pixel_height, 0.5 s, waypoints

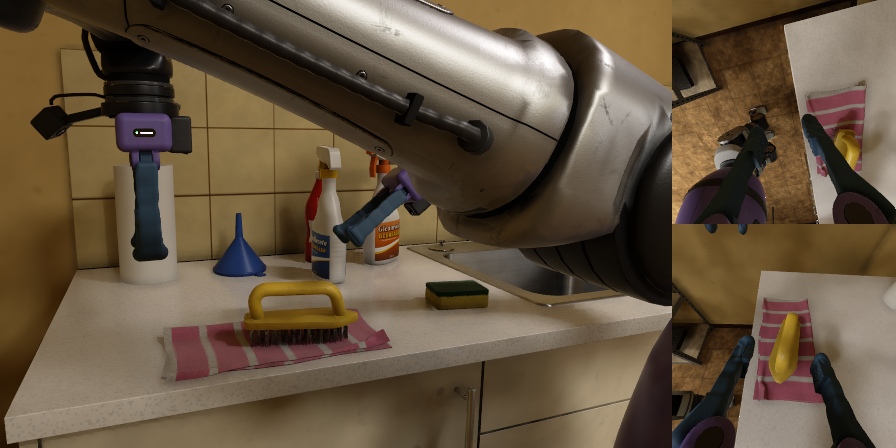R 23 131 702, -74 63 -24, -18 15 97, 70. L -188 102 500, 0 100 0, -39 0 92, 45. Camera 287, 0 17 99, 100 -1 0

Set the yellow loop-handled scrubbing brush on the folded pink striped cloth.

R394202198500499500500 L147237185500500500500
